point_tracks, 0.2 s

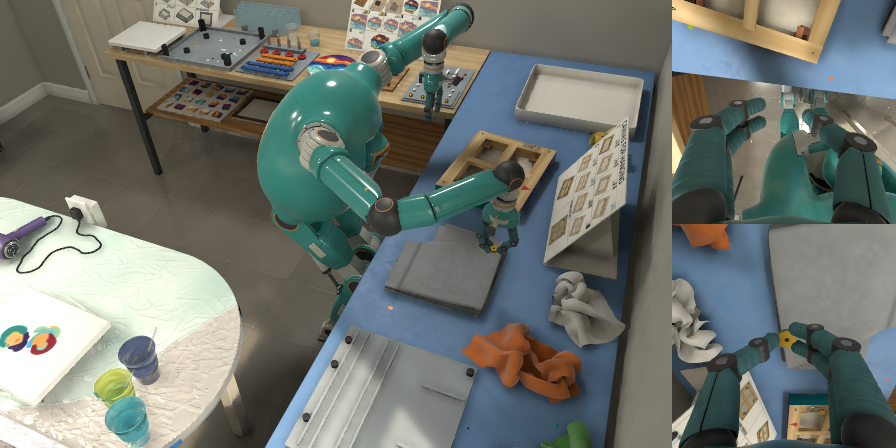R 416 60 1515, 5 74 67, -87 -29 39, 11, tips 0 -13 145, 12 13 147, -12 15 146. L 300 -350 1818, 7 74 67, -36 65 -67, 40, tips 0 29 146, 12 -28 147, -12 -28 147. Base. Camera 2027, -7 -74 -67
0: (500.8, 211.6, 1.434)
1: (500.0, 247.9, 1.509)
2: (488.5, 244.3, 1.521)
3: (0.000, -0.013, 0.145)
4: (0.012, 0.013, 0.147)
5: (-0.012, 0.015, 0.146)
10: (432.3, 76.8, 1.737)
11: (428.4, 116.5, 1.798)
12: (433.1, 106.6, 1.838)
13: (0.000, 0.029, 0.146)
14: (0.012, -0.028, 0.147)
15: (-0.012, -0.028, 0.147)
base: (0.000, 0.000, 0.000)

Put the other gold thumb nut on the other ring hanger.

0: (500.5, 211.4, 1.434)
1: (497.8, 247.1, 1.511)
2: (490.3, 244.7, 1.519)
3: (0.000, -0.004, 0.141)
4: (0.012, 0.005, 0.144)
5: (-0.012, 0.007, 0.144)
10: (432.2, 76.7, 1.738)
11: (428.3, 116.4, 1.798)
12: (433.0, 106.5, 1.838)
base: (0.005, 0.029, 0.123)
